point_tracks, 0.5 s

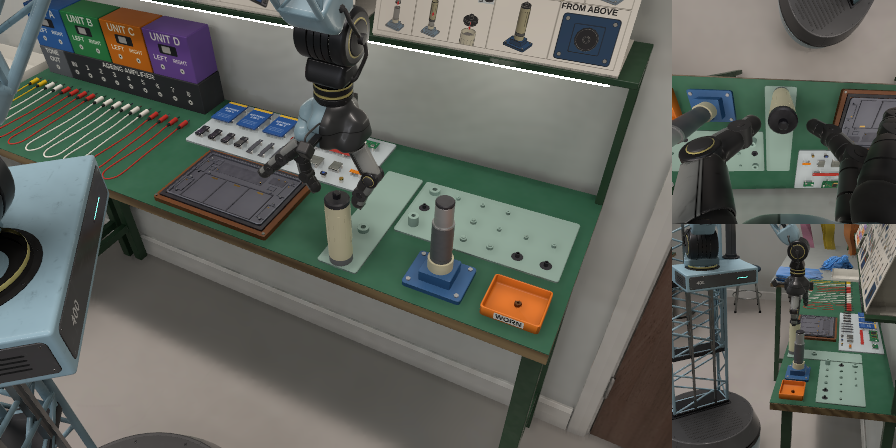R 0 -60 990, 2 74 67, -87 -32 38, 62, tips 0 -44 176, 30 125 157, 0 42 178, -30 125 157. Base. Camera 773, -6 -75 -66
0: (333.3, 127.8, 0.909)
1: (356.2, 195.3, 0.974)
2: (314.3, 180.7, 1.005)
3: (0.000, -0.044, 0.176)
4: (0.030, 0.125, 0.157)
5: (0.000, 0.042, 0.178)
6: (-0.030, 0.125, 0.157)
base: (0.000, 0.000, 0.000)

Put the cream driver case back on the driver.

0: (335.0, 150.2, 0.937)
1: (357.4, 214.3, 1.002)
2: (316.3, 199.5, 1.034)
3: (0.000, -0.044, 0.175)
4: (0.030, 0.124, 0.157)
6: (-0.030, 0.124, 0.158)
